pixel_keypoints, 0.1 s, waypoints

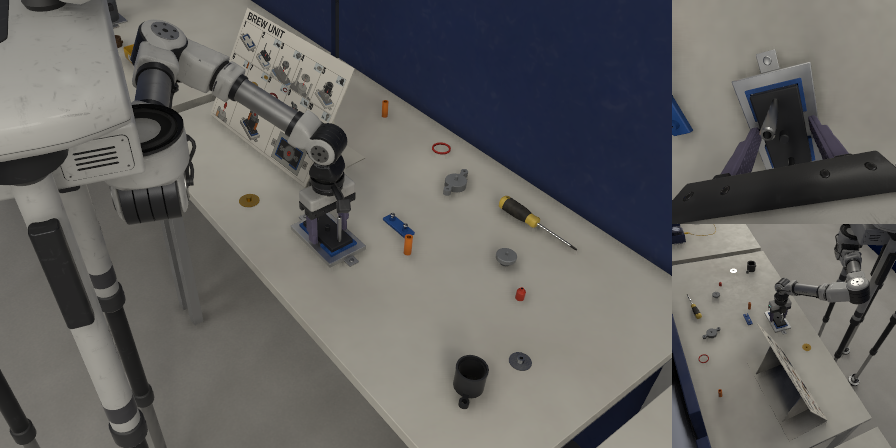R -17 14 1437, 0 75 66, -81 39 -44, 66. Base. Camera 988, 0 -75 -66

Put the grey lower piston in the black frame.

R490441499 B499500500
